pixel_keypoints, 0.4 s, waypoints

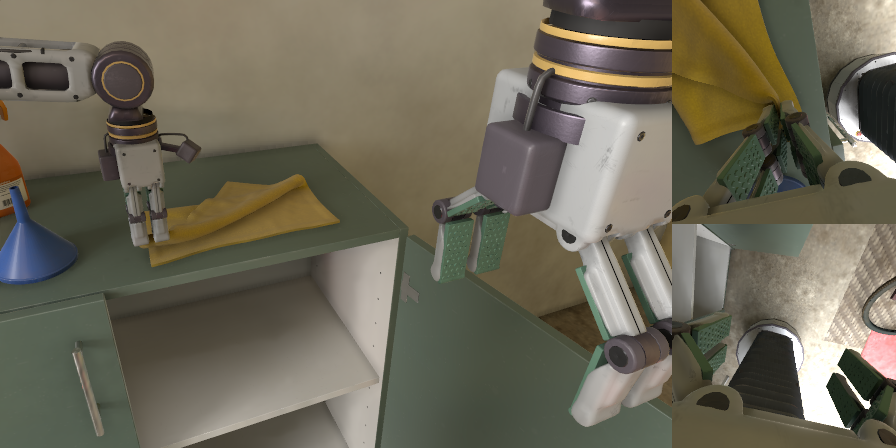R 116 63 309, -4 87 50, 41 47 -78, 112. L -281 9 770, -4 87 49, 44 45 -77, 6. Camera 1306, 4 -86 -50

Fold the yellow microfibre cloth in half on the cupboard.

R744374499622563504784781493 L301409505316533489310505522
